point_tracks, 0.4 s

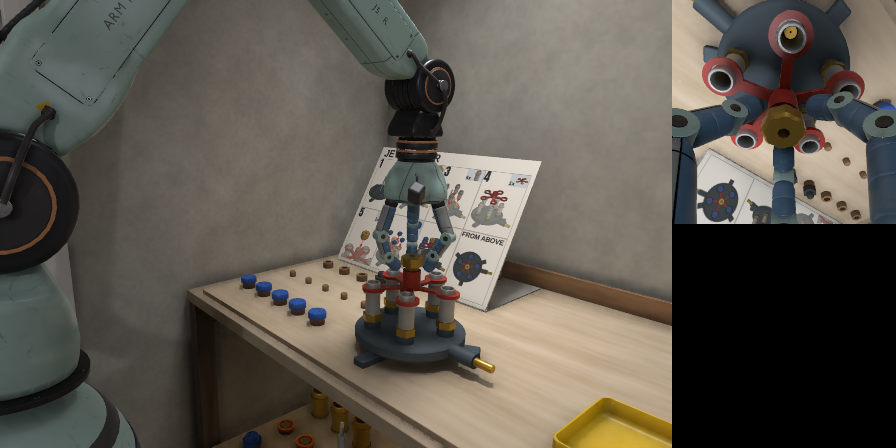R 115 53 771, -1 98 22, -79 -14 59, 39, tips 0 -28 146, 24 13 146, -24 14 146. Camera 379, 0 -97 -23
0: (414.3, 179.1, 0.745)
1: (428.6, 261.9, 0.754)
2: (394.1, 254.8, 0.789)
3: (0.000, -0.028, 0.146)
4: (0.024, 0.013, 0.146)
5: (-0.024, 0.014, 0.146)

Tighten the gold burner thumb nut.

0: (414.3, 179.0, 0.745)
1: (427.9, 257.5, 0.775)
2: (393.7, 258.8, 0.767)
3: (0.000, -0.024, 0.146)
4: (0.020, 0.011, 0.146)
5: (-0.020, 0.012, 0.146)
